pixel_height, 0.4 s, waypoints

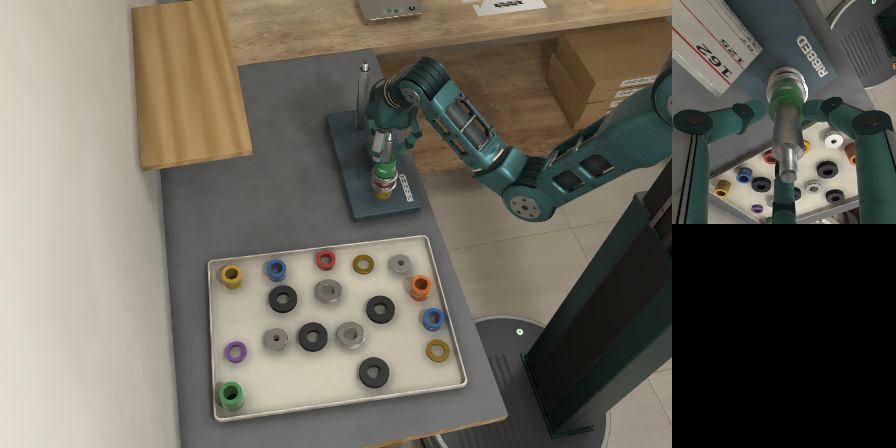R 117 955 834, 0 100 0, 55 1 -83, 38, tips 0 -28 152, 24 14 152, -23 14 152. Base. Camera 1124, 1 83 56, 100 -2 0

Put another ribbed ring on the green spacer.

R388127234500499500526t500488500i511507500m489507500 B500500500
